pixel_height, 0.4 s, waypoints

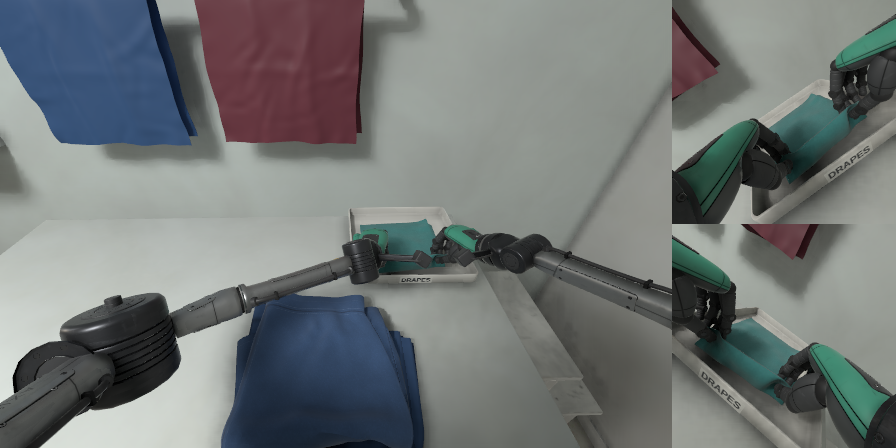R 244 497 514, -21 94 27, -22 -31 92, 0, tips 17 43 123, 22 58 125, 4 57 125, -12 51 120, -28 54 109. L 104 497 504, 20 94 28, -13 31 -94, 0, tips 16 -44 122, 21 -57 126, 4 -53 124, -12 -49 121, -27 -51 109. Base. Head 6 31. Camera 532, -1 61 79, 100 1 0

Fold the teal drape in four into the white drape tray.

R437256027514500501500t501522489i499485494m500492496r500500500 L380259027514501500500t502479489i499518493m501506497r500500500l500500500 B500500500
